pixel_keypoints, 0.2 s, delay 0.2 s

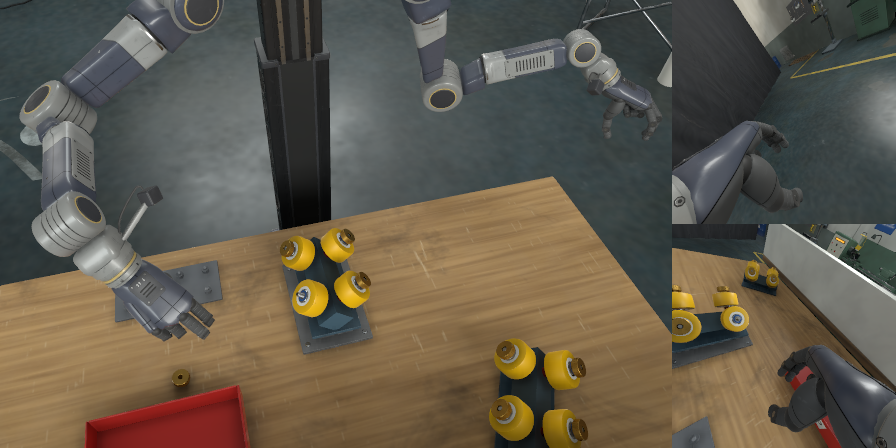R -232 145 845, 12 48 87, 78 50 -38, 42, tips 15 18 124, 24 75 126, 6 75 125, -10 40 66, -21 39 59. L 667 -208 1213, 21 73 65, -94 -5 35, 62, tips 15 -8 124, 24 -85 125, 6 -85 125, -10 -40 67, -21 -39 59. Base. Camera 870, 0 -65 -76

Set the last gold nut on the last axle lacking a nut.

R320612508331651496360671506t500500500i500500500m500499500r500500500l501499500 L796293500766364501810363499t500500500i500501500m500500500r500500500l500500500 B500500500
